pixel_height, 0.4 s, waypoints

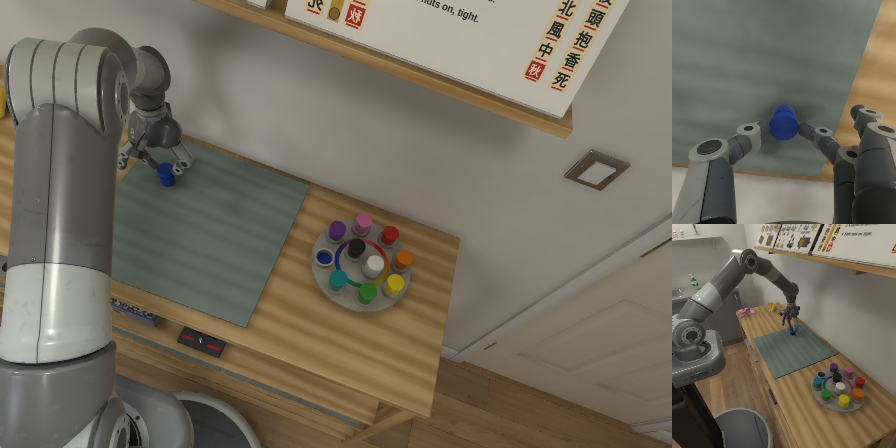R -273 855 686, 0 100 0, -98 0 22, 36, tips 0 -31 176, 30 96 176, 0 29 178, -30 107 171. Base. Camera 926, 16 82 54, 98 -19 0

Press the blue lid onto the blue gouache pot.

R164166065500500500485t500506498i500500500m500492497r500502500 B500500500
